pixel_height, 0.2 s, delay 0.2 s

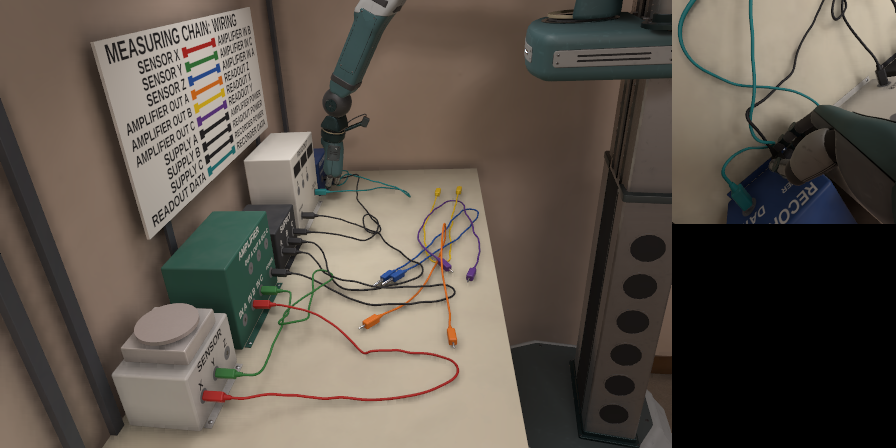R -58 520 1368, -17 71 68, -12 67 -73, 7, tips 15 36 123, 22 58 125, 4 58 125. Base. Camera 567, -4 44 90, 100 9 0

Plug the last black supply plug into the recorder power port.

R328175050501500501493t505534483i498481492m501482490 B500500500
